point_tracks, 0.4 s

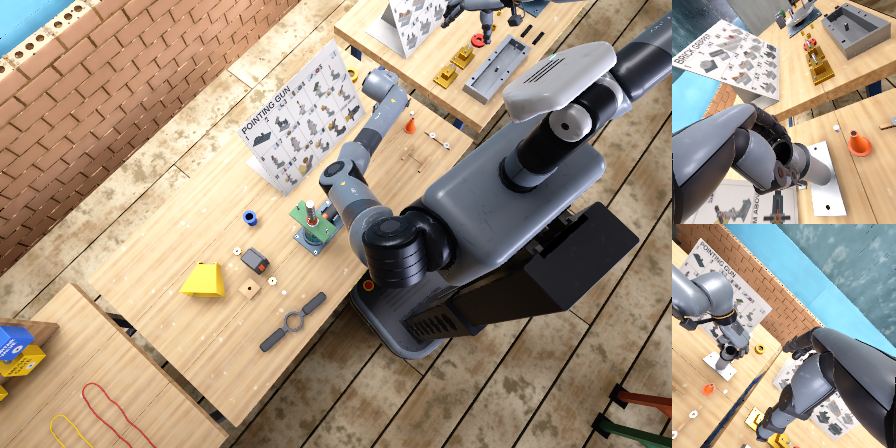R 342 -506 1078, 0 29 96, -86 -50 15, 96, tips 17 -13 122, 29 106 123, 6 107 125, -18 107 121. L 163 -407 1334, 0 29 96, -35 90 -28, 35, tips 16 -21 123, 26 -73 125, 6 -72 125, -13 -42 57. Base. Camera 1302, 0 -29 -96
0: (481.4, -9.0, 0.963)
1: (486.3, 38.5, 1.069)
2: (446.1, 19.7, 1.087)
3: (0.017, -0.013, 0.122)
4: (0.029, 0.106, 0.123)
5: (0.006, 0.107, 0.125)
6: (-0.018, 0.107, 0.121)
10: (390.3, 73.2, 1.219)
11: (382.7, 104.0, 1.326)
12: (388.1, 90.1, 1.341)
13: (0.016, -0.021, 0.123)
14: (0.026, -0.073, 0.125)
15: (0.006, -0.072, 0.125)
16: (-0.013, -0.042, 0.057)
base: (0.000, 0.000, 0.000)

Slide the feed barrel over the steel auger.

0: (481.5, -8.9, 0.962)
1: (486.3, 38.6, 1.069)
2: (446.1, 19.7, 1.086)
10: (391.0, 68.9, 1.201)
11: (384.0, 98.5, 1.310)
12: (387.9, 88.3, 1.321)
13: (0.020, -0.052, 0.113)
14: (0.025, -0.057, 0.121)
15: (0.006, -0.057, 0.119)
16: (-0.013, -0.043, 0.056)
